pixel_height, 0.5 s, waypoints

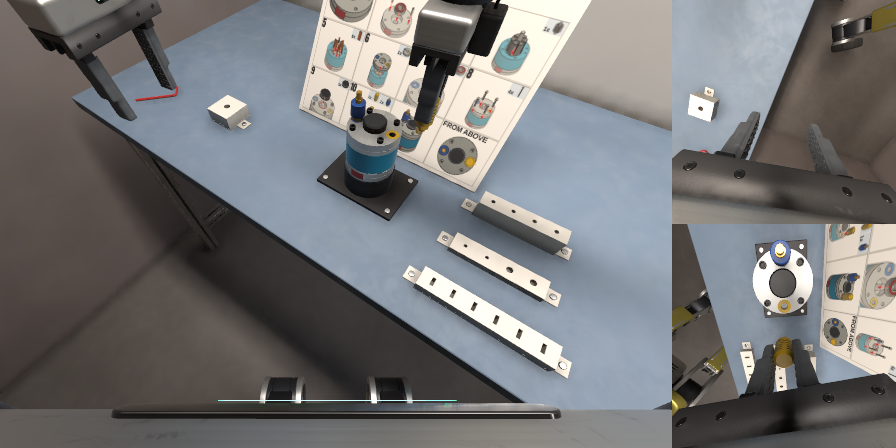R 117 238 332, 0 100 -1, 45 1 89, 22. L -239 227 340, 0 100 0, -44 0 -90, 59. Base. Head 0 57. Camera 439, 0 84 54, 100 0 0

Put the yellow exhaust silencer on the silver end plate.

R399103184501498500492 L144092212500500500500 E500500
